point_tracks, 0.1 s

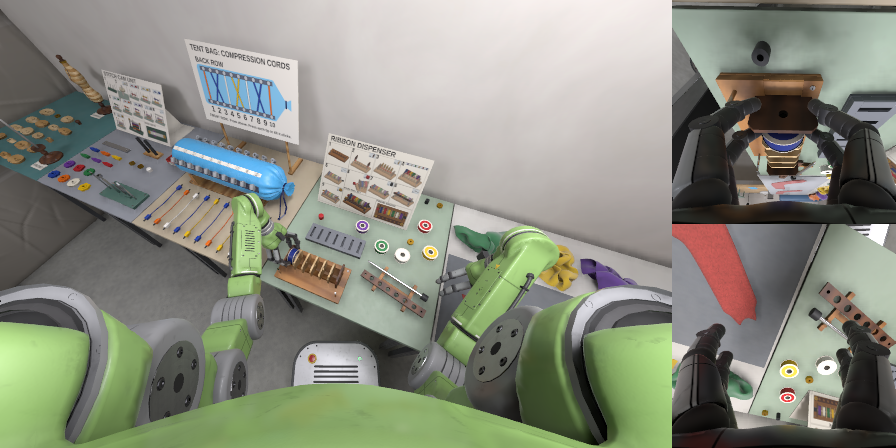R 385 187 663, 0 54 84, -100 0 0, 126, tips 18 -74 147, 18 74 147, -18 74 147, -18 -74 147. L -176 110 837, 34 63 70, 40 -77 49, 52, tips 18 34 147, 18 -34 146, -18 -34 147, -18 34 147. Base. Head 0 57. Camera 826, 0 -54 -84
0: (488.5, 271.4, 0.563)
1: (489.8, 286.0, 0.663)
2: (440.5, 285.9, 0.663)
3: (0.018, -0.074, 0.147)
4: (0.018, 0.074, 0.147)
5: (-0.018, 0.074, 0.147)
6: (-0.018, -0.074, 0.147)
10: (270.6, 233.4, 0.752)
11: (292.7, 244.6, 0.855)
12: (283.0, 260.6, 0.819)
13: (0.018, 0.034, 0.147)
14: (0.018, -0.034, 0.146)
15: (-0.018, -0.034, 0.147)
16: (-0.018, 0.034, 0.147)
base: (0.000, 0.000, 0.000)
head: (0.002, 0.999)

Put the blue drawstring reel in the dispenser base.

0: (488.5, 271.4, 0.562)
1: (489.8, 286.0, 0.663)
2: (440.4, 286.0, 0.663)
10: (270.8, 233.9, 0.754)
11: (292.8, 244.9, 0.856)
12: (283.2, 261.0, 0.821)
14: (0.018, -0.034, 0.147)
15: (-0.018, -0.028, 0.145)
16: (-0.018, 0.028, 0.146)
head: (-0.001, 0.999)
